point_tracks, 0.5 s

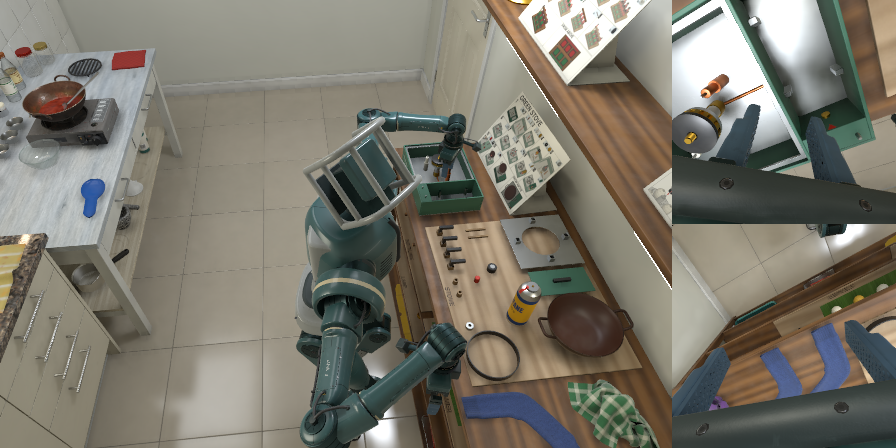R 225 373 1122, 1 66 75, 16 -74 65, 110. L 419 -203 1814, 2 66 75, -53 65 -55, 45. Base. Camera 1390, -1 -66 -75
0: (439.6, 360.7, 1.032)
1: (431.0, 411.6, 1.080)
2: (432.8, 357.8, 1.164)
10: (451.6, 144.1, 1.723)
11: (442.9, 174.1, 1.796)
12: (449.9, 163.9, 1.832)
base: (0.000, 0.000, 0.000)

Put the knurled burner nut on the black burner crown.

0: (439.6, 360.7, 1.032)
1: (431.0, 411.5, 1.080)
2: (432.8, 357.8, 1.164)
10: (457.8, 171.0, 1.649)
11: (446.9, 200.5, 1.724)
12: (456.7, 190.7, 1.756)
